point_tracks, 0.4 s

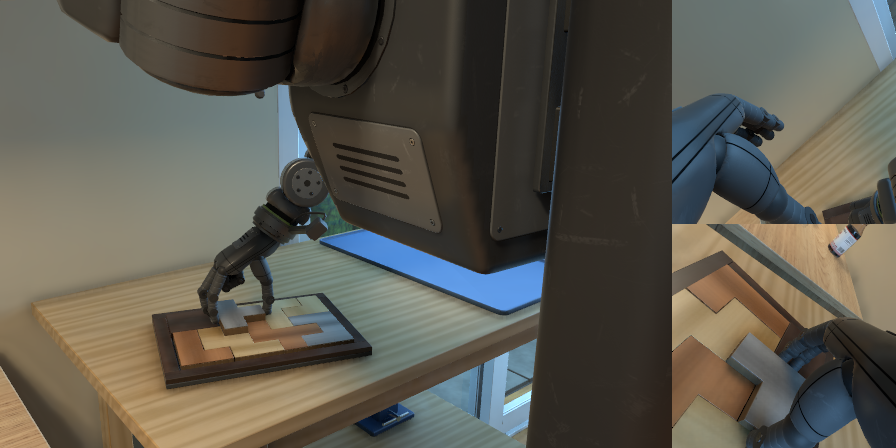R -134 121 894, -2 96 27, -94 7 -34, 61, tips 12 2 105, 20 76 105, 6 76 105, -8 37 47, -18 35 43. L -125 -180 850, -1 96 27, 57 23 -79, 81, tips 13 10 103, 18 -89 104, 3 -90 105, -11 -90 102, -24 -88 86. Base. Camera 1204, 1 -96 -27
0: (237.7, 227.1, 0.861)
1: (267.5, 306.3, 0.907)
2: (210.3, 313.1, 0.880)
3: (0.012, 0.002, 0.105)
4: (0.020, 0.076, 0.105)
5: (0.006, 0.076, 0.105)
6: (-0.008, 0.037, 0.047)
7: (-0.018, 0.035, 0.043)
10: (237.8, -8.5, 0.817)
11: (258.9, 89.7, 0.810)
12: (224.3, 85.2, 0.890)
13: (0.013, 0.010, 0.103)
14: (0.018, -0.089, 0.104)
15: (0.003, -0.090, 0.105)
16: (-0.011, -0.090, 0.102)
17: (-0.024, -0.088, 0.086)
base: (0.000, 0.000, 0.000)

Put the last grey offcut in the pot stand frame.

0: (236.7, 216.3, 0.858)
1: (271.0, 295.8, 0.906)
2: (205.7, 303.7, 0.875)
3: (0.012, -0.004, 0.105)
4: (0.020, 0.083, 0.105)
5: (0.006, 0.083, 0.105)
6: (-0.008, 0.035, 0.049)
7: (-0.018, 0.035, 0.045)
10: (237.9, -8.6, 0.817)
11: (258.9, 89.7, 0.810)
12: (224.3, 85.1, 0.889)
base: (0.000, 0.000, -0.001)
